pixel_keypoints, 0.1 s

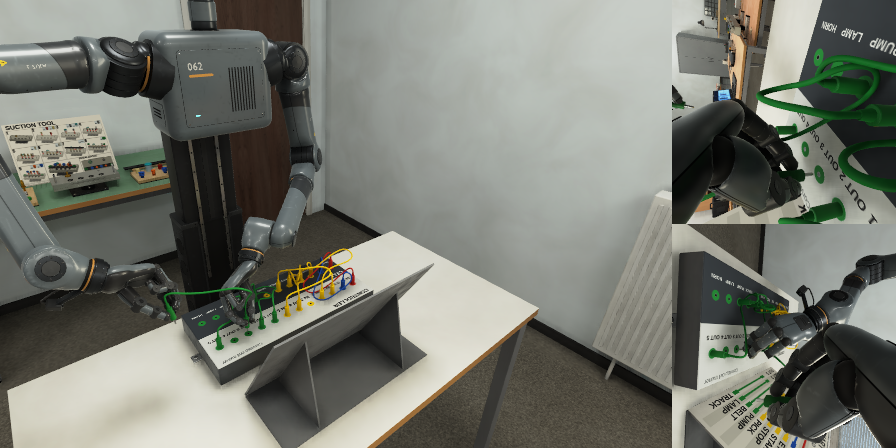R -340 174 813, 69 71 13, 28 -44 85, 5, tips 17 35 123, 24 56 124, 6 56 124, -14 43 56. L -220 232 982, 37 92 -10, 80 -27 54, 5, tips 17 -35 124, 24 -58 125, 6 -54 125, -13 -42 56. Base. Camera 763, 2 -89 -46

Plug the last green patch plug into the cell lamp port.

R287565500329630503335622497t501510497i500496498m500495498r500500500 L393572501413639499406643503t501489497i499506498m500505498r500500500 B500500500
